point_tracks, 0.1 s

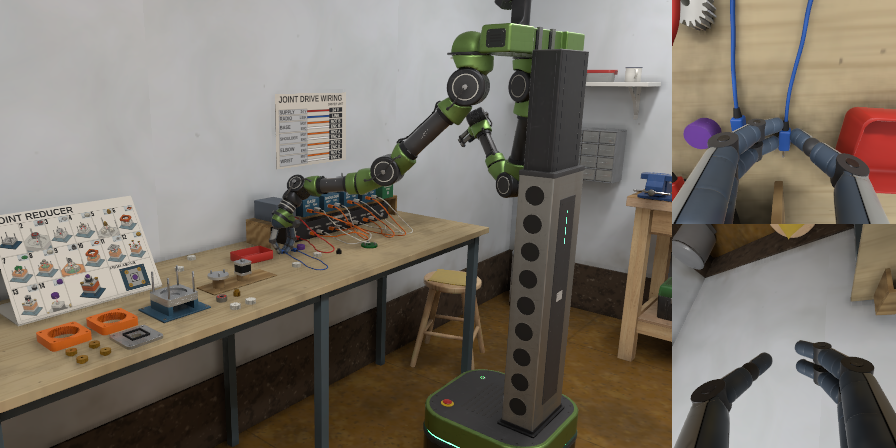R 593 -375 2715, -24 40 89, -87 33 -38, 25, tips 0 -21 145, 12 20 146, -12 20 146. L -195 93 2191, -4 96 27, -77 15 -63, 8, tips 0 15 145, 12 -9 146, -12 -12 146. Base. Camera 1443, 0 -97 -24
0: (477.7, 126.0, 2.609)
1: (469.7, 138.9, 2.724)
2: (462.0, 141.7, 2.707)
3: (0.000, -0.021, 0.145)
4: (0.012, 0.020, 0.146)
5: (-0.012, 0.020, 0.146)
10: (282.1, 216.7, 2.158)
11: (278.5, 249.0, 2.182)
12: (284.9, 247.6, 2.200)
13: (0.000, 0.015, 0.145)
14: (0.012, -0.009, 0.146)
15: (-0.012, -0.012, 0.146)
base: (0.000, 0.000, 0.000)

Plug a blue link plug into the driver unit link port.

0: (477.6, 126.0, 2.608)
1: (469.6, 138.9, 2.723)
2: (461.9, 141.6, 2.707)
4: (0.012, 0.020, 0.147)
10: (282.3, 217.3, 2.158)
11: (279.7, 249.4, 2.185)
12: (284.2, 248.5, 2.197)
13: (0.000, 0.007, 0.142)
14: (0.012, -0.004, 0.144)
15: (-0.012, -0.006, 0.144)
